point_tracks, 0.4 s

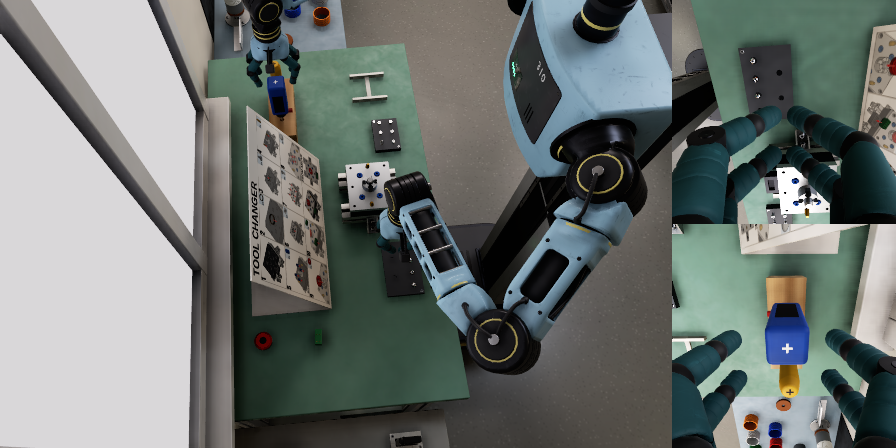R -144 -355 1275, 2 41 91, -100 9 -2, 63, tips 18 -40 131, 19 40 131, -19 40 131, -19 -40 131. L 132 37 1156, 2 41 91, -100 2 1, 3, tips 19 10 131, 19 -10 131, -19 -9 131, -19 10 131. Base. Camera 2106, -2 -41 -91
0: (267.5, 37.1, 1.165)
1: (291.8, 72.2, 1.275)
2: (256.9, 75.2, 1.274)
3: (0.018, -0.040, 0.131)
4: (0.019, 0.040, 0.131)
5: (-0.019, 0.040, 0.131)
6: (-0.019, -0.040, 0.131)
10: (401.0, 216.6, 1.047)
11: (390.5, 240.3, 1.156)
12: (401.4, 240.1, 1.156)
13: (0.019, 0.010, 0.131)
14: (0.019, -0.010, 0.131)
15: (-0.019, -0.009, 0.131)
16: (-0.019, 0.010, 0.131)
base: (0.000, 0.000, 0.000)

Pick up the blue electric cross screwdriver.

0: (268.3, 41.6, 1.177)
1: (292.4, 75.9, 1.288)
2: (257.6, 78.9, 1.286)
3: (0.018, -0.039, 0.131)
4: (0.019, 0.039, 0.131)
5: (-0.019, 0.039, 0.131)
10: (401.0, 216.5, 1.047)
11: (390.6, 240.3, 1.157)
12: (401.4, 240.1, 1.156)
13: (0.019, 0.010, 0.130)
14: (0.019, -0.009, 0.131)
